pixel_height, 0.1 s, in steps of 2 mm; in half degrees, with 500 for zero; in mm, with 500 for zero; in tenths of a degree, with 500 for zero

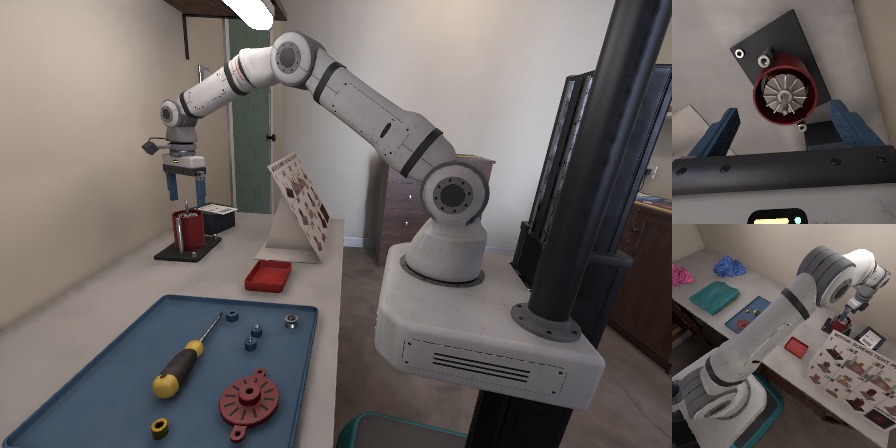R -403 232 851, 0 100 0, -90 0 43, 96. Base. Camera 1164, 2 31 95, 100 -6 0

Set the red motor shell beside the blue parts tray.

R186200463500500500500
